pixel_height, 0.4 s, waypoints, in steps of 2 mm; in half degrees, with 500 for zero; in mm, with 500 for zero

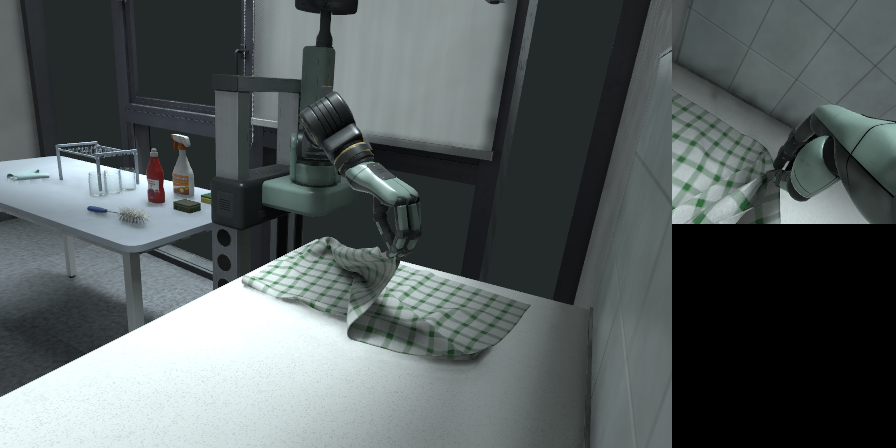R 111 243 661, 13 99 -11, 76 -17 -63, 0, tips 16 44 122, 22 58 125, 4 58 125, -13 53 122. Camera 1292, 2 30 95, 100 -7 0

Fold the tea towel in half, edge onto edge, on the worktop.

R452252518501485499500t500510495i499491497m501496498r500501500
